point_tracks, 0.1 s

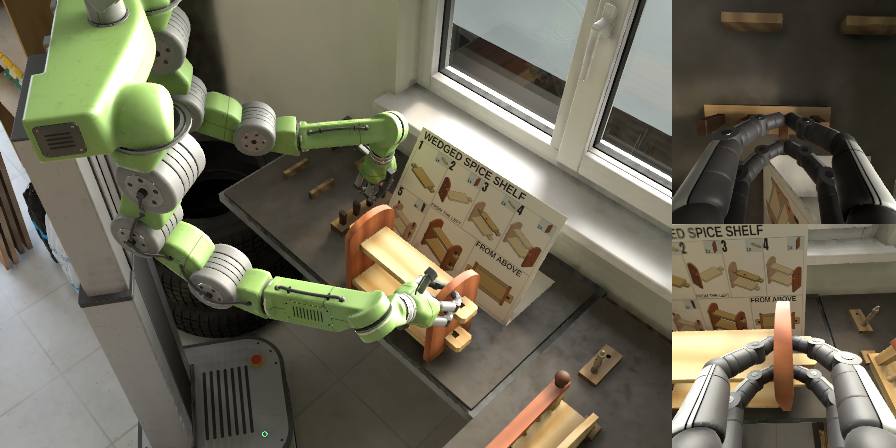R 223 152 1452, 63 -5 78, 67 55 -51, 11, tips 19 -14 145, 18 13 145, -18 14 145, -18 -14 145. L 93 -84 1847, -11 54 83, 74 -51 43, 0, tips 18 7 145, 18 -7 144, -18 -6 147, -18 6 147. Base. Camera 2201, -3 -67 -74
0: (411.6, 305.1, 1.359)
1: (437.8, 292.6, 1.460)
2: (449.1, 301.7, 1.444)
3: (0.019, -0.014, 0.145)
4: (0.018, 0.013, 0.145)
5: (-0.018, 0.014, 0.145)
6: (-0.018, -0.014, 0.145)
10: (377.8, 162.8, 1.747)
11: (373.2, 189.1, 1.851)
12: (367.6, 192.8, 1.842)
13: (0.018, 0.007, 0.145)
14: (0.018, -0.007, 0.144)
15: (-0.018, -0.006, 0.147)
16: (-0.018, 0.006, 0.147)
base: (0.000, 0.000, 0.000)

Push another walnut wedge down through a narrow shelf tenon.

0: (411.6, 305.4, 1.360)
1: (439.8, 294.3, 1.458)
2: (447.0, 300.1, 1.448)
3: (0.019, 0.009, 0.132)
4: (0.019, -0.020, 0.125)
5: (-0.017, -0.020, 0.125)
6: (-0.017, 0.020, 0.126)
10: (379.5, 166.8, 1.751)
11: (370.3, 188.1, 1.860)
12: (364.8, 191.8, 1.851)
13: (0.018, 0.005, 0.146)
14: (0.018, -0.006, 0.147)
15: (-0.018, -0.004, 0.147)
16: (-0.018, 0.004, 0.147)
